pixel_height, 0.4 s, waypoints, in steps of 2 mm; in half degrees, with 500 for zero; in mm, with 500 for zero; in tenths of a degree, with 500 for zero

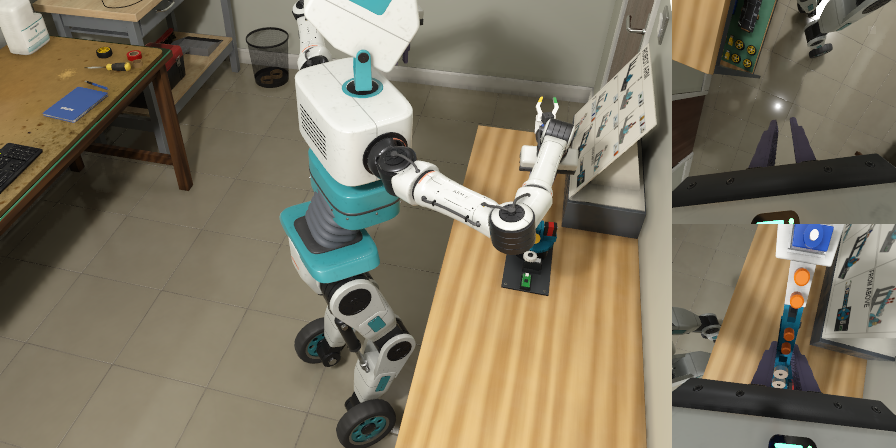R 480 1097 1346, 7 91 41, 98 0 -18, 25. L 166 1047 1955, 0 100 0, -97 0 -24, 23. Base. Camera 2110, -3 67 74, 100 4 0

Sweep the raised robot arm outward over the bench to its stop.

R529186507501465500475 L399058531 B500500500
